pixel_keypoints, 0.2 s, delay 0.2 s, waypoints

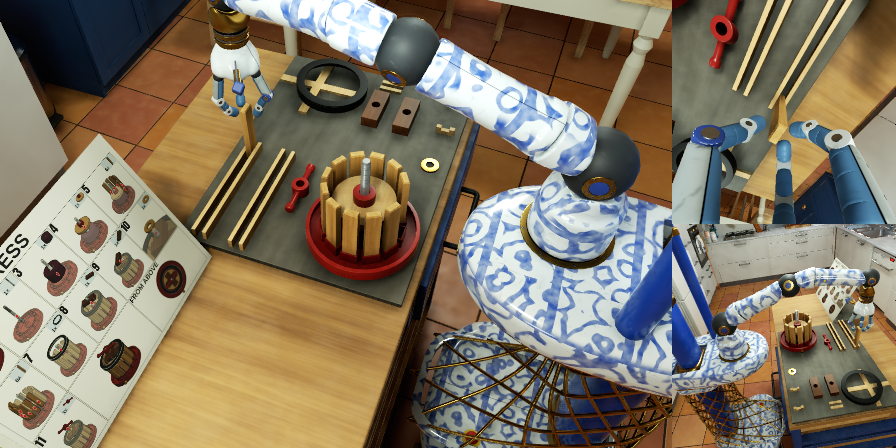R -182 -227 1187, -2 62 78, -94 -28 20, 26, tips 0 -32 147, 14 8 146, -13 8 147. Base. Camera 938, 0 -62 -79

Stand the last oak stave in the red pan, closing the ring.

R398245500417328500392319501i500500500m500500500 B500500500
